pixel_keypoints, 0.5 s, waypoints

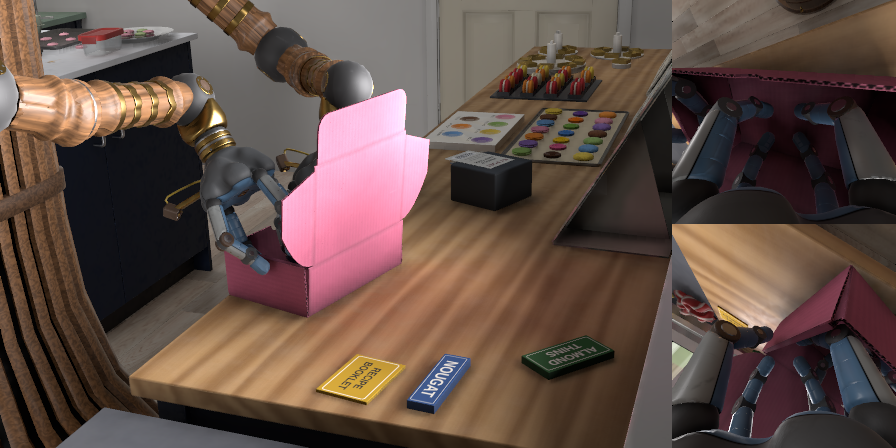R -86 47 1442, 50 85 -16, 70 -29 65, 50, tips 0 -35 179, 31 3 177, 0 35 179, -35 0 179. L -27 57 1561, -16 98 7, -14 -9 99, 49, tips 0 34 178, 34 0 178, 0 -35 179, -34 -1 179. Base. Camera 1411, -5 -94 -34

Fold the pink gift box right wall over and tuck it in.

R400448494422559494454539492t500500499i504481500m500500500r500500500 L494449502480553506485562499t500510503i500500500m500500500r490503502 B500500500
